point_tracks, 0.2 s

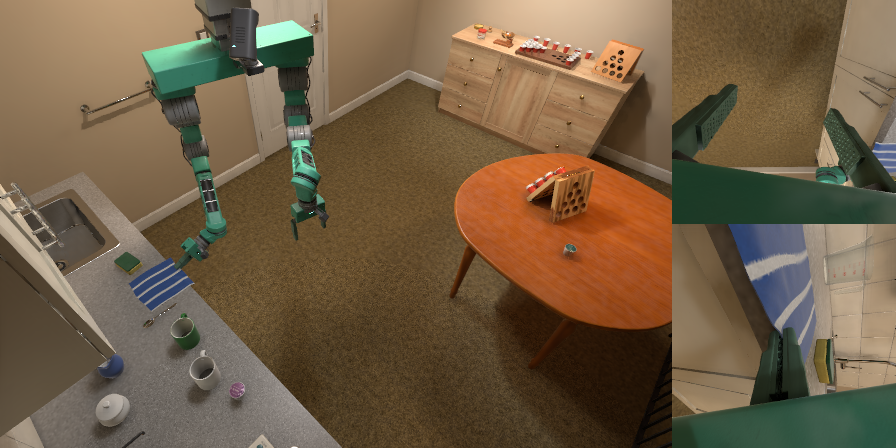R -671 191 1598, -65 73 -21, -24 -46 -85, 2. L -97 23 1405, 0 68 73, -86 38 -35, 104. Base. Camera 1301, 0 -68 -73
0: (195.0, 247.5, 1.623)
1: (175.6, 269.8, 1.607)
2: (172.5, 267.9, 1.588)
10: (306.9, 206.0, 1.317)
11: (293.5, 235.9, 1.383)
12: (323.3, 222.9, 1.427)
base: (0.000, 0.000, 0.000)

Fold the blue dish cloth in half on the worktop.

0: (193.9, 246.8, 1.617)
1: (175.7, 269.7, 1.607)
2: (172.5, 268.2, 1.589)
10: (307.0, 206.0, 1.317)
11: (293.6, 235.9, 1.383)
12: (323.4, 222.9, 1.427)
